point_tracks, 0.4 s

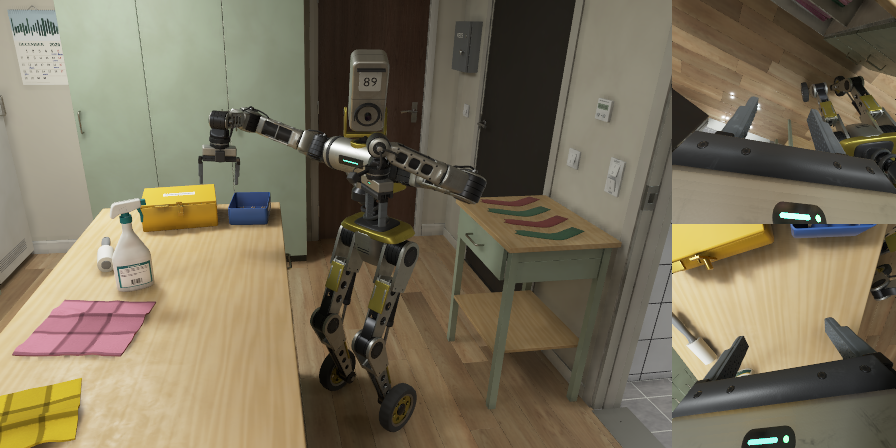R -406 -150 1763, -10 93 35, 96 -1 28, 108. L 113 -18 1450, -1 93 37, -37 -35 86, 70. Base. Camera 746, 1 -93 -37
0: (218.5, 145.6, 1.721)
1: (198.9, 179.3, 1.746)
2: (236.6, 180.0, 1.781)
10: (376.1, 176.1, 1.406)
11: (367.9, 211.6, 1.489)
12: (381.6, 222.1, 1.412)
base: (0.000, 0.000, 0.000)

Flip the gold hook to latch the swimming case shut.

done
